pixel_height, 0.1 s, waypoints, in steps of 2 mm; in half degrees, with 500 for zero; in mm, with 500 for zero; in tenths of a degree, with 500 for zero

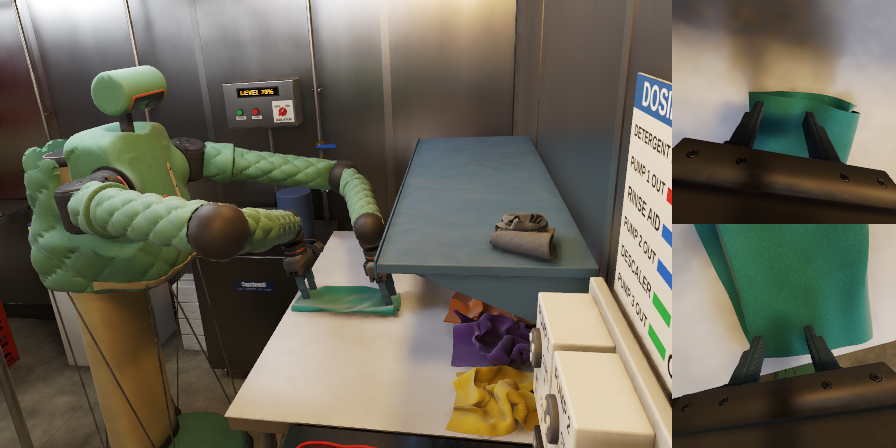R -135 729 1445, 21 97 -7, -30 0 -95, 50. L 97 729 1374, 23 97 -7, -28 0 -96, 50. Base. Camera 1646, -3 34 94, 100 8 0

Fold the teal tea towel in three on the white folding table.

R308290457500500500492 L389297457500501499493 B500500500
